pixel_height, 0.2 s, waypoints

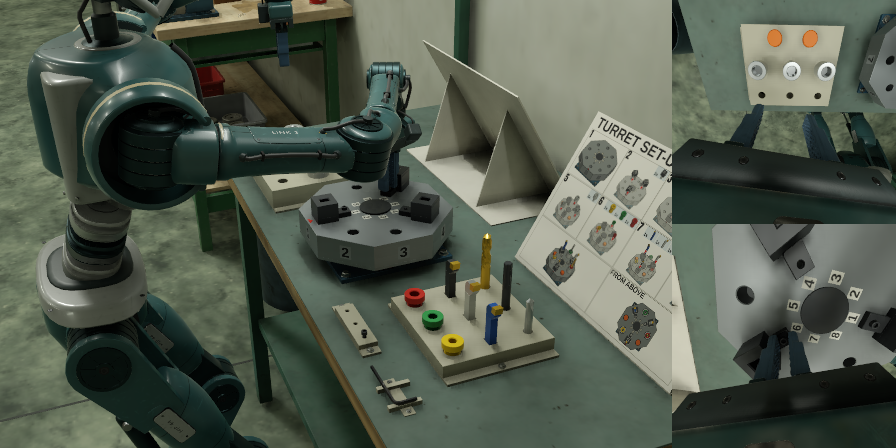R 72 692 1448, 0 100 0, -72 0 -69, 14. L -134 516 1723, 0 100 0, 12 0 -99, 54. Base. Camera 798, -2 47 88, 100 4 0

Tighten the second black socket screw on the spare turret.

R386182106500442500500 L282055282 B500500500
